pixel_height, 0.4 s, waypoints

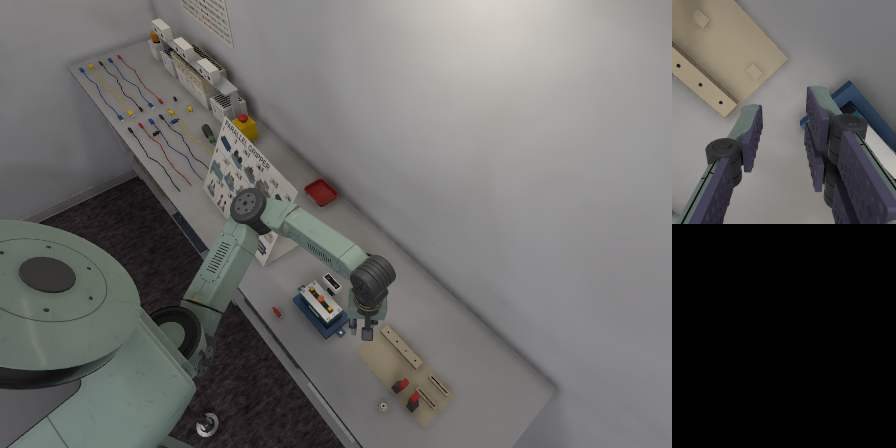R 94 919 366, 0 100 0, -100 0 5, 29. Base. Camera 1094, 2 81 59, 100 -3 0

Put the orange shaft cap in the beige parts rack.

R338301176500551500497
